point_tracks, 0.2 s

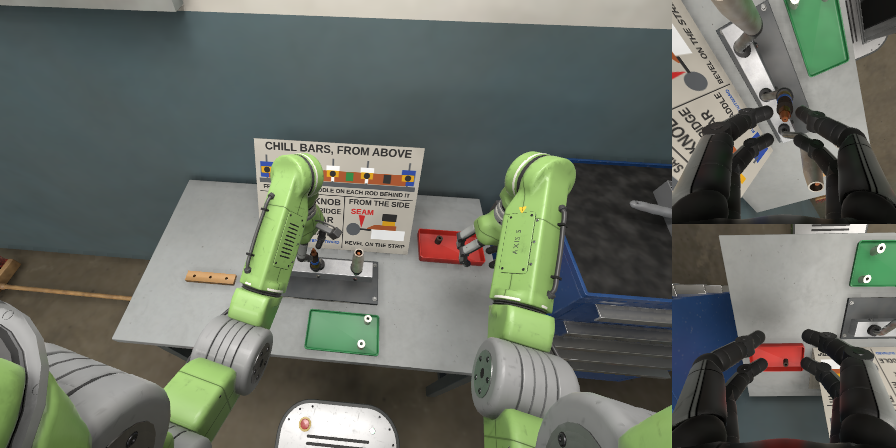R 324 72 700, 0 57 82, -100 -6 4, 40, tips 18 -28 147, 18 28 147, -18 28 146, -18 -28 146. L -70 59 761, 0 57 82, -51 71 -49, 24, tips 19 20 147, 18 -20 146, -18 -20 146, -18 20 146. Base. Head 5 55. Camera 1639, 0 -57 -82
0: (501.5, 225.0, 0.601)
1: (491.6, 255.8, 0.699)
2: (464.6, 254.0, 0.701)
3: (0.018, -0.028, 0.147)
4: (0.018, 0.028, 0.147)
5: (-0.018, 0.028, 0.146)
6: (-0.018, -0.028, 0.146)
10: (302.4, 218.4, 0.662)
11: (301.7, 253.6, 0.750)
12: (311.5, 240.3, 0.771)
13: (0.019, 0.020, 0.147)
14: (0.018, -0.020, 0.146)
15: (-0.018, -0.020, 0.146)
16: (-0.018, 0.020, 0.146)
base: (0.000, 0.000, 0.000)
head: (0.086, 0.959)

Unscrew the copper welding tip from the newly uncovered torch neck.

0: (501.5, 225.1, 0.601)
1: (491.6, 255.8, 0.698)
2: (464.6, 254.1, 0.701)
10: (303.1, 217.3, 0.663)
11: (301.2, 251.9, 0.752)
12: (313.2, 240.2, 0.771)
head: (0.087, 0.959)
